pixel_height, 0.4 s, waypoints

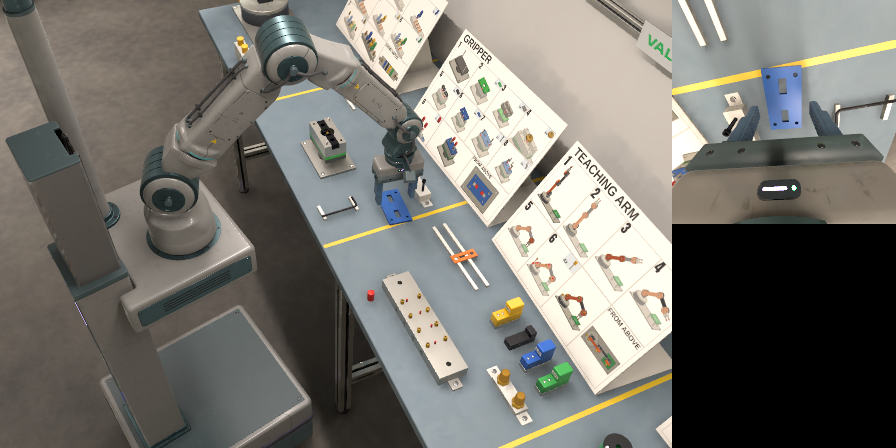R 143 1117 1112, -1 100 1, -96 0 -28, 72. Base. Camera 1160, 0 74 67, 100 0 0

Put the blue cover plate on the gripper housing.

R393202015500501499500 B500500500
